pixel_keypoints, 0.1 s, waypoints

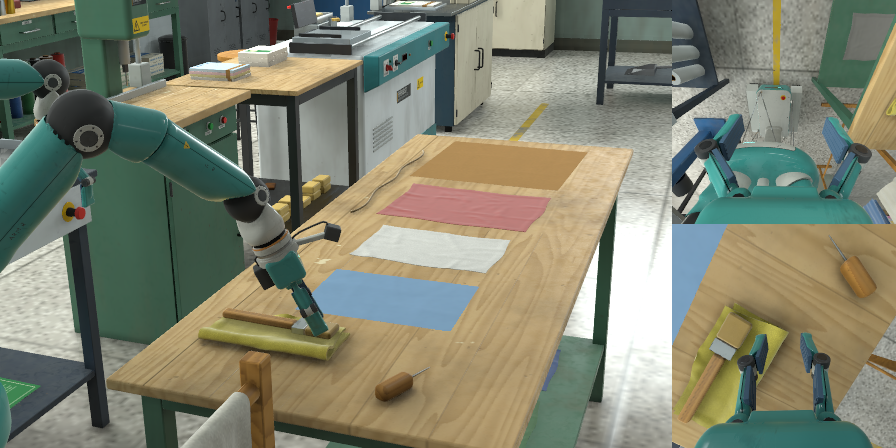R -33 154 1545, 45 83 34, 16 30 -94, 42. L -509 -39 1785, 3 94 33, 93 10 -36, 96. Camera 730, -3 -94 -33

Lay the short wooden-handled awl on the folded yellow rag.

R461563472487641479500666477 L222375500
